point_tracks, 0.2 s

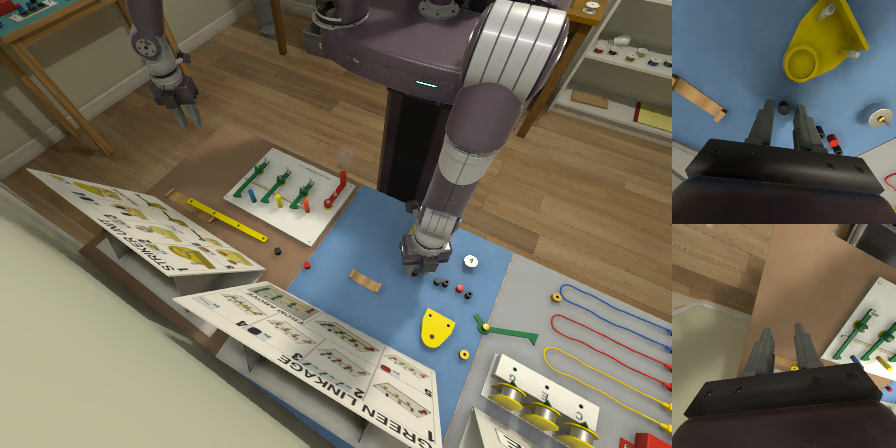R -400 -281 885, 3 53 84, 100 -1 -3, 30. L 189 104 754, 3 53 84, 100 -6 1, 30. Base. Camera 727, -3 -53 -85
0: (169.3, 81.4, 0.783)
1: (180.8, 121.1, 0.886)
2: (198.8, 120.7, 0.884)
10: (426.3, 242.5, 0.652)
11: (426.0, 266.6, 0.754)
12: (404.9, 268.0, 0.754)
base: (0.000, 0.000, 0.000)

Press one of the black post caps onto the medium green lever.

0: (169.2, 81.2, 0.783)
1: (180.7, 121.0, 0.885)
2: (198.7, 120.6, 0.884)
10: (425.3, 244.5, 0.660)
11: (425.0, 268.0, 0.761)
12: (404.1, 269.4, 0.761)
